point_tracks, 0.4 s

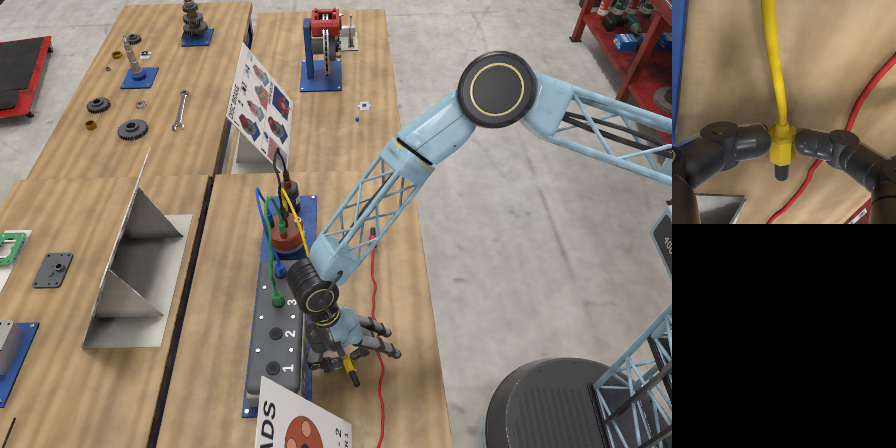R 27 309 1110, 26 69 67, 92 -38 4, 16, tips 0 -22 158, 30 106 171, 0 17 159, -30 105 171. Camera 1928, -3 -64 -77
0: (333.0, 330.6, 1.029)
1: (339.5, 362.9, 1.109)
2: (354.3, 356.7, 1.110)
3: (0.000, -0.022, 0.158)
4: (0.030, 0.106, 0.171)
5: (0.000, 0.017, 0.159)
6: (-0.030, 0.105, 0.171)

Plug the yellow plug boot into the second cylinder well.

0: (333.5, 323.5, 1.012)
1: (343.2, 355.6, 1.092)
2: (352.1, 351.8, 1.093)
3: (0.000, -0.018, 0.156)
4: (0.030, 0.098, 0.175)
5: (0.000, 0.011, 0.156)
6: (-0.030, 0.095, 0.176)
